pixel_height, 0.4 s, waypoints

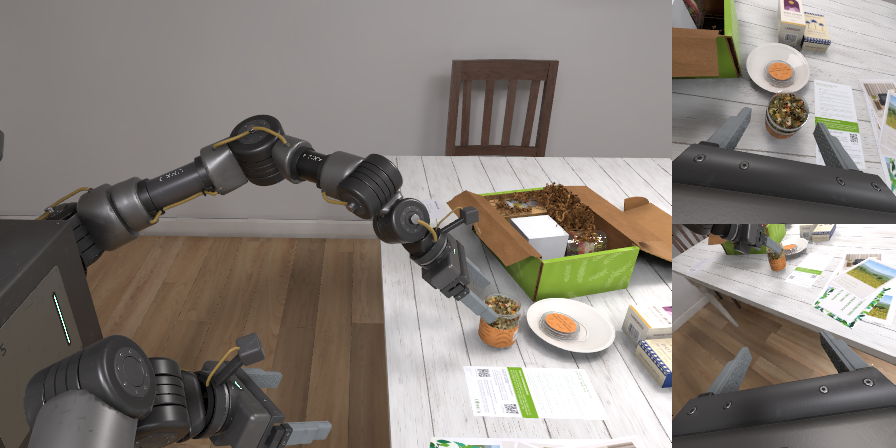R -57 543 491, 64 57 52, 63 0 -78, 96. L 254 581 758, 73 68 -9, -11 0 -99, 88. Camera 665, 0 50 87, 100 1 0

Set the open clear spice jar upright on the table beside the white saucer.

R294403122 L451252148501497503500
